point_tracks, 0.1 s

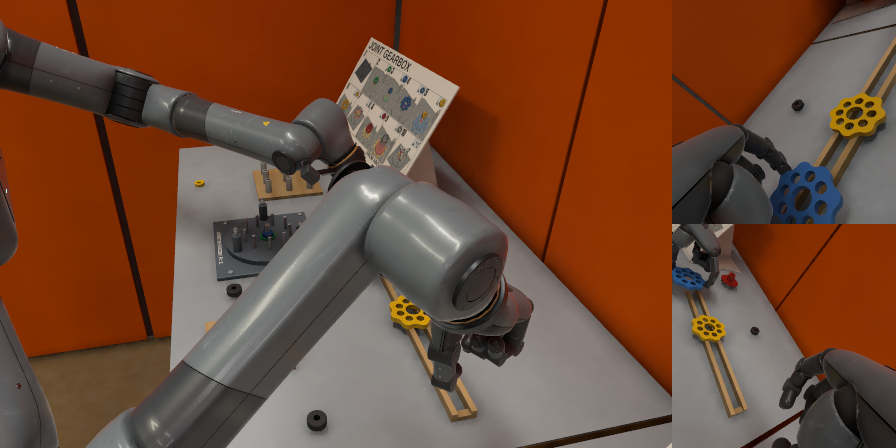R 128 140 537, 0 86 52, 68 -38 63, 15, tips 17 24 108, 26 68 109, 6 44 75, -13 40 67. L 75 32 917, 1 86 51, -98 -9 17, 42, tips 16 -5 124, 27 -84 125, 6 -44 68, -13 -40 60. Base. Camera 559, 0 -85 -52
0: (480.7, 265.0, 0.475)
1: (454.1, 373.4, 0.526)
2: (472.8, 354.4, 0.548)
3: (0.017, 0.024, 0.108)
4: (0.026, 0.068, 0.109)
5: (0.006, 0.044, 0.075)
6: (-0.013, 0.040, 0.067)
10: (381.8, 178.0, 0.856)
11: (361.2, 240.0, 0.922)
12: (397.7, 243.7, 0.912)
13: (0.016, -0.005, 0.124)
14: (0.027, -0.084, 0.125)
15: (0.006, -0.044, 0.068)
16: (-0.013, -0.040, 0.060)
base: (0.000, 0.000, 0.000)

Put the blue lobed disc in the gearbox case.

0: (479.7, 264.2, 0.475)
1: (453.4, 372.7, 0.526)
2: (472.2, 353.6, 0.548)
4: (0.025, 0.067, 0.109)
5: (0.006, 0.044, 0.074)
10: (353.2, 155.6, 0.859)
11: (338.3, 220.8, 0.921)
12: (366.1, 221.8, 0.917)
13: (0.019, -0.027, 0.123)
14: (0.025, -0.063, 0.122)
15: (0.006, -0.044, 0.065)
16: (-0.013, -0.041, 0.057)
